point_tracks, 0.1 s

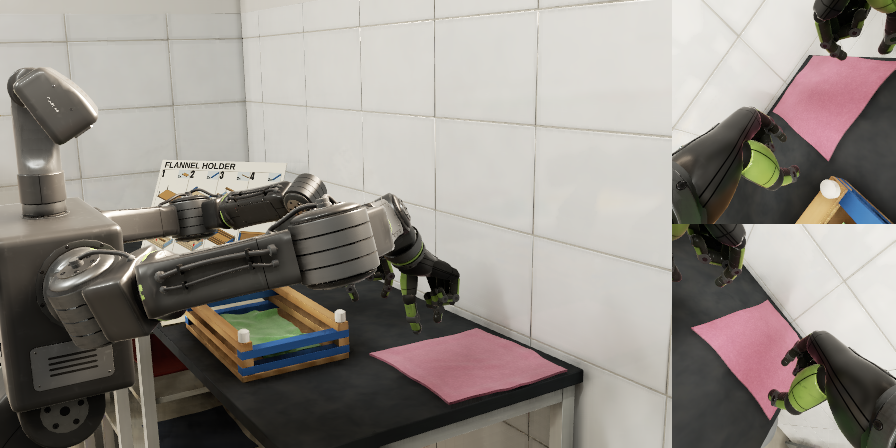R 152 160 1271, 9 97 21, 69 -21 70, 25, tips 15 19 124, 15 74 125, 6 44 74, -10 40 66, -21 39 59. L 64 129 1436, 8 96 27, -99 10 -9, 25, tips 15 -19 125, 15 -74 125, 6 -44 74, -10 -40 66, -21 -39 59. Base. Camera 549, -3 -98 -21
0: (421.2, 249.3, 1.246)
1: (418.1, 323.2, 1.255)
2: (434.3, 315.1, 1.287)
3: (0.015, 0.019, 0.124)
4: (0.015, 0.074, 0.125)
5: (0.006, 0.044, 0.074)
6: (-0.010, 0.040, 0.066)
7: (-0.021, 0.039, 0.059)
10: (364.6, 230.7, 1.404)
11: (357.0, 293.1, 1.434)
12: (380.5, 290.5, 1.438)
13: (0.015, -0.019, 0.125)
14: (0.015, -0.074, 0.125)
15: (0.006, -0.044, 0.074)
16: (-0.010, -0.040, 0.066)
17: (-0.021, -0.039, 0.059)
base: (0.000, 0.000, 0.000)

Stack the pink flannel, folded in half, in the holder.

0: (442.6, 267.8, 1.227)
1: (434.1, 341.5, 1.241)
2: (452.5, 333.9, 1.269)
4: (0.015, 0.075, 0.125)
10: (379.5, 245.3, 1.395)
11: (371.0, 309.2, 1.417)
12: (394.3, 306.0, 1.427)
14: (0.015, -0.075, 0.125)
